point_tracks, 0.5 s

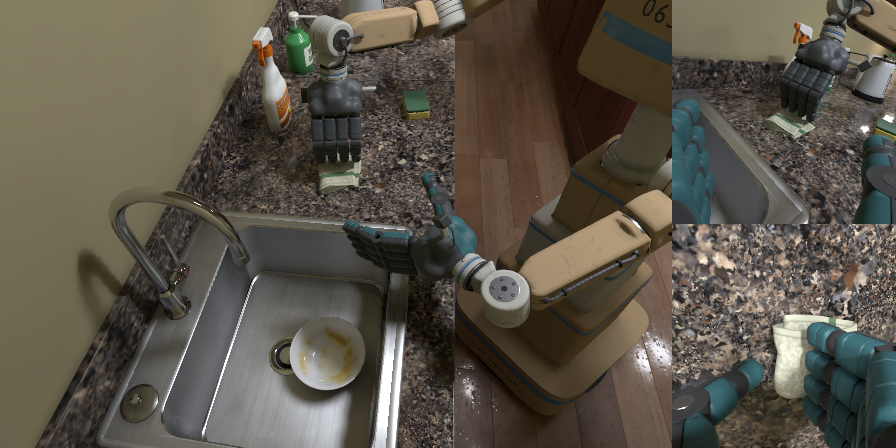R 6 -193 1100, 6 75 66, -2 66 -75, 42, tips 0 -35 180, 43 33 183, 14 33 183, -14 33 183, -43 33 183. L 117 -22 865, -56 -53 64, 76 -63 15, 156, tips 0 97 180, 43 -93 183, 14 -93 183, -14 -93 183, -43 -93 183. Camera 1650, -8 -64 -77
0: (334.5, 100.3, 1.021)
1: (337.7, 138.9, 1.123)
2: (337.3, 152.0, 1.076)
3: (0.000, -0.035, 0.180)
4: (0.043, 0.033, 0.183)
5: (0.014, 0.033, 0.183)
6: (-0.014, 0.033, 0.183)
7: (-0.043, 0.033, 0.183)
10: (438.7, 246.3, 0.788)
11: (428.0, 184.0, 0.878)
12: (361.1, 240.5, 0.851)
13: (0.000, 0.097, 0.180)
14: (0.043, -0.093, 0.183)
15: (0.014, -0.093, 0.183)
16: (-0.014, -0.093, 0.183)
17: (-0.043, -0.093, 0.183)

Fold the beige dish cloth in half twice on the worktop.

0: (334.6, 105.0, 1.032)
1: (337.8, 142.9, 1.134)
2: (337.4, 155.9, 1.088)
3: (0.000, -0.035, 0.181)
4: (0.043, 0.032, 0.183)
5: (0.014, 0.032, 0.183)
6: (-0.014, 0.032, 0.183)
7: (-0.043, 0.032, 0.183)
10: (438.5, 246.3, 0.788)
11: (427.9, 184.0, 0.878)
12: (361.0, 240.5, 0.852)
